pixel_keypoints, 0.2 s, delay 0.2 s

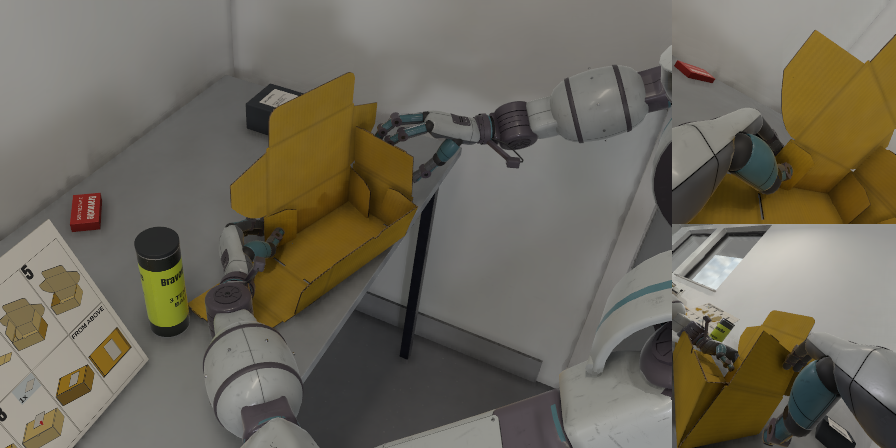R 139 -138 1520, -77 53 36, -63 -54 -55, 101, tips 21 -2 154, 29 115 156, 6 124 155. L -125 17 1452, 62 -26 75, 72 56 -40, 2, tips 25 -52 150, 27 -73 153, 5 -75 156. Base. Camera 1810, 4 -76 -65

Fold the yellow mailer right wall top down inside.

R598342483570417481539379487t500510500i500494499m500486500 L394538501439517502434510500t499475488i502519492m500500500 B500500500
